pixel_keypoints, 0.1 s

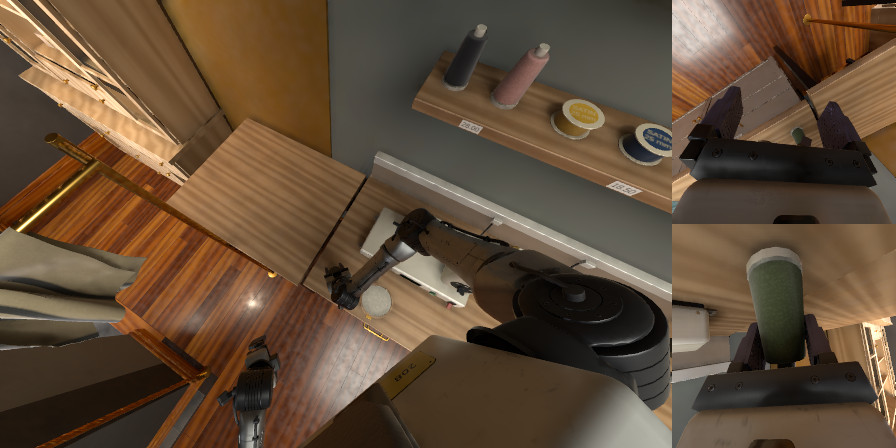R -6 187 903, -21 -29 93, -94 31 -12, 47. L -213 398 670, -19 17 97, -35 -93 9, 94. Base. Head -34 69. Camera 1012, 0 -36 -93

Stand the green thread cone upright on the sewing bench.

R505592505503565503492571505 B500500500
